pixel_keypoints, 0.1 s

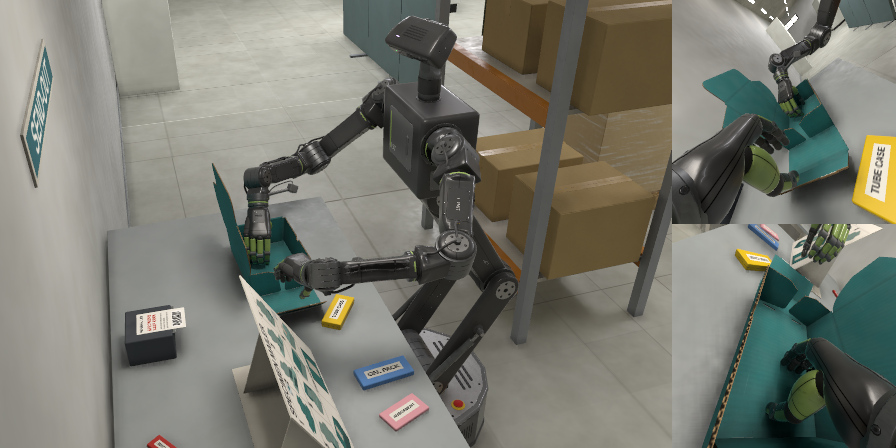R -206 88 1951, 0 85 52, 7 52 -85, 59, tips 15 8 124, 21 82 125, 4 81 125, -13 83 122, -28 85 109. L -94 152 1658, -20 63 75, 44 74 -51, 41, tips 15 -19 124, 21 -75 126, 4 -75 125, -13 -75 122, -28 -78 109. Base. Camera 1119, -1 -85 -53

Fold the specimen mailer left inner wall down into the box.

R428497506430540502430558509t500510500i500496500m500499500r500500500l500499500 L469576486468625494459598490t500500500i500500500m500501500r500500500l500500500
